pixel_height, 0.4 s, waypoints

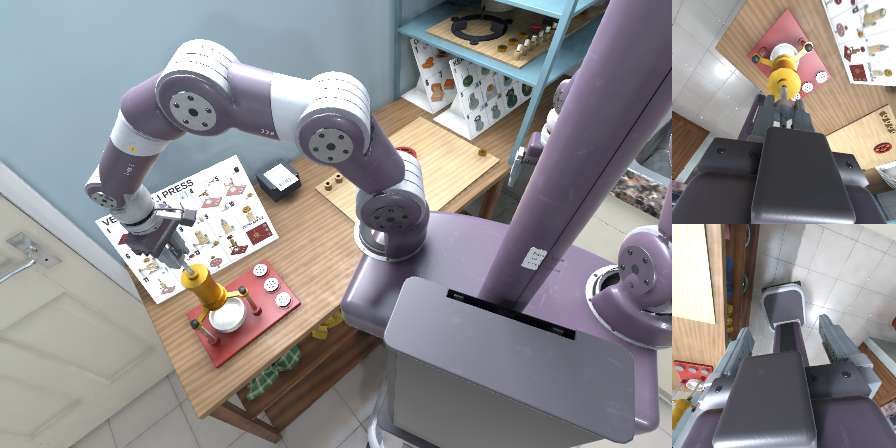R 385 636 557, 0 100 0, 91 0 -42, 94. L -414 604 404, 0 100 0, 23 0 97, 27. Base. Camera 948, -9 79 60, 99 12 0

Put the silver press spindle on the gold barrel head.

R536184311500500500500 L176256343499595498488 B499500500
